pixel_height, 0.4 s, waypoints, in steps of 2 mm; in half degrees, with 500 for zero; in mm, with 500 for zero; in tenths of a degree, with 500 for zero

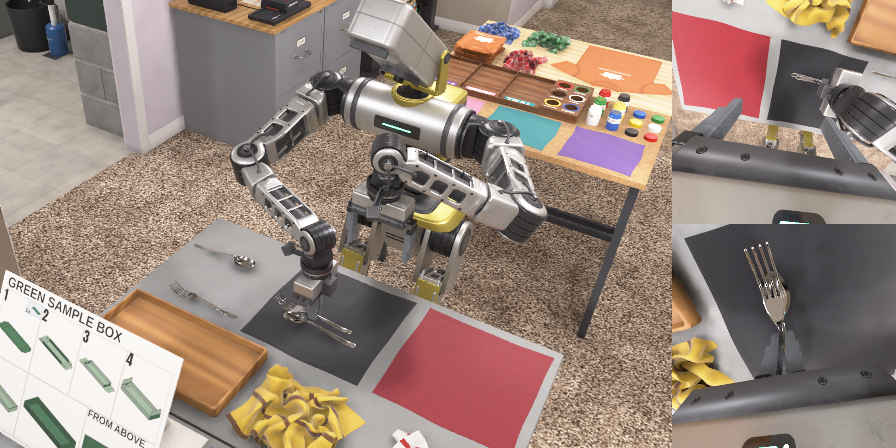R 4 1077 1124, 0 100 0, 49 0 87, 6. L 125 839 1071, 0 100 0, -86 0 51, 110. Base. Camera 1952, 3 59 80, 100 -5 0

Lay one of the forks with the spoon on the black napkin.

R315316430500500500494 L378244557 B500500500
